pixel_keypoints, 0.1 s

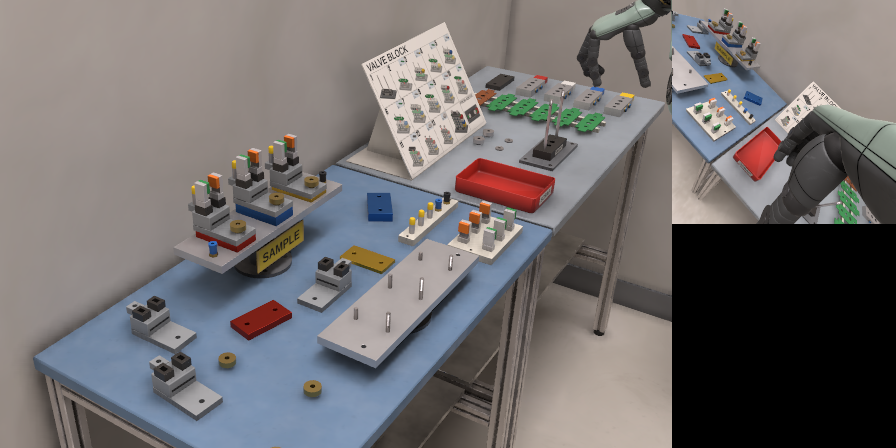R 563 -306 1720, 0 87 50, -94 -17 30, 77, tips 18 -22 144, 28 72 152, 5 76 148, -17 70 141. Base. Camera 1763, 0 -87 -50

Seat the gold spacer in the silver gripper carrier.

R777196500789285501745277499t500500501i499490496m501487496r502485492
